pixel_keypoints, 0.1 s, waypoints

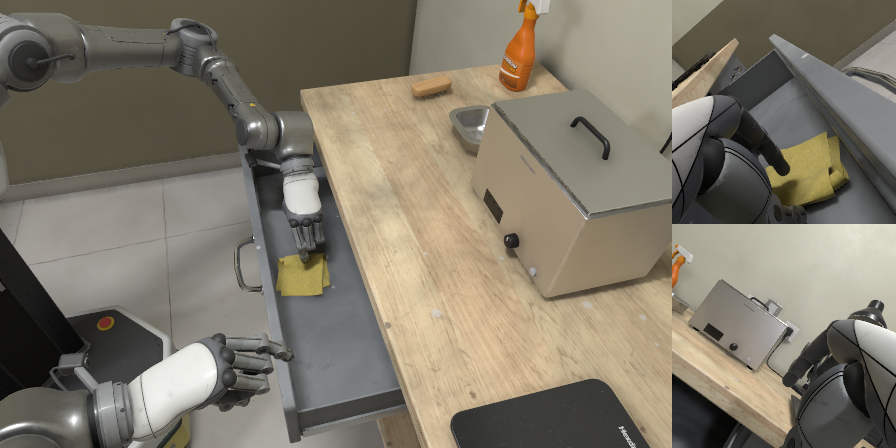R -89 179 572, 61 31 73, 68 -68 -28, 43, tips 12 10 134, 16 91 136, 7 48 80, -11 43 71. L -68 51 962, 6 84 54, -23 -51 83, 19, tips 15 -26 134, 16 -75 136, 7 -47 80, -11 -44 71. Camera 1494, 0 -69 -72

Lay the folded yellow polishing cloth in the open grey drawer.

R336708499408745498439701500t501500500i500500500m500499500r500500500 L459417447463487464467508460t500500500i500501500m500500499r500500500
